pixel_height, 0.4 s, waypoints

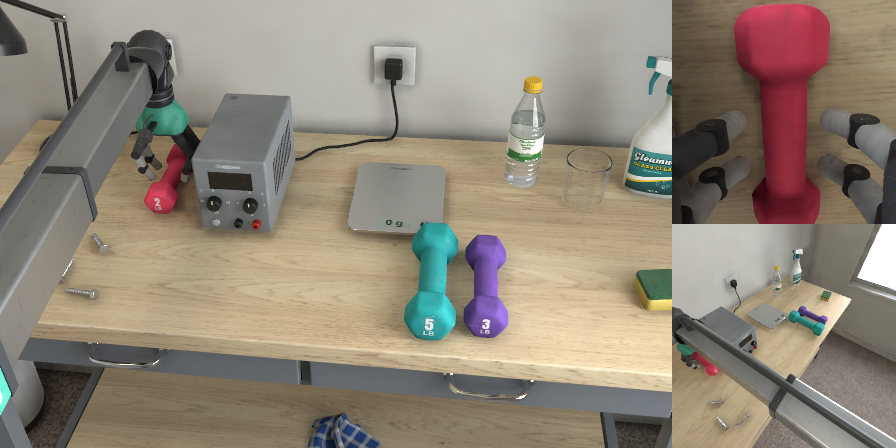R -344 848 1283, 0 100 0, -99 0 14, 50, tips 19 -33 147, 18 33 147, -18 33 147, -18 -33 147. Camera 895, -2 61 79, 100 3 0

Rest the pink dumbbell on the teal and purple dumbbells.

R172179022500500500501t500499500i500499500m500499500r500500500
